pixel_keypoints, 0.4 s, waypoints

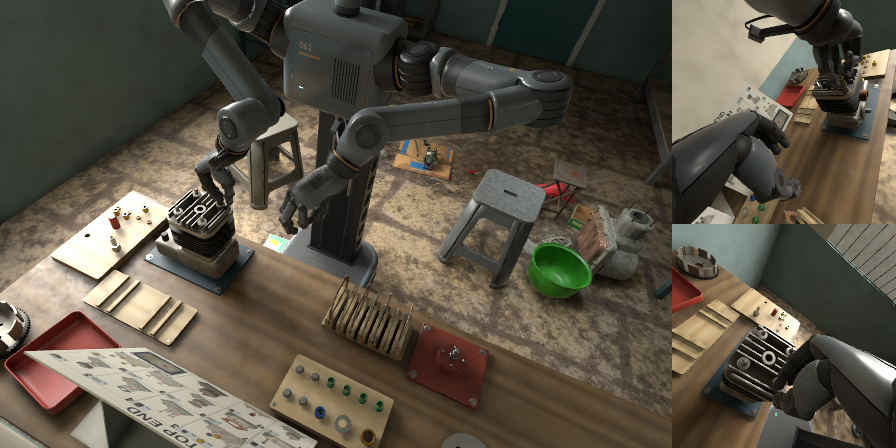R -258 -60 898, 8 76 64, -86 -27 43, 9, tips 14 29 123, 23 45 118, 6 65 124, -13 41 65. L -62 -9 816, -9 68 72, 86 -31 40, 47, tips 17 -15 124, 26 -78 125, 6 -78 125, -13 -40 66. Base. Camera 832, 9 -69 -72

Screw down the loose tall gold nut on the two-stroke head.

R367389501392462497375455507t503498501i503535508m500502501r500500501 L471424500483484501453500499t501501500i500499500m500500500r500500499 B500500498
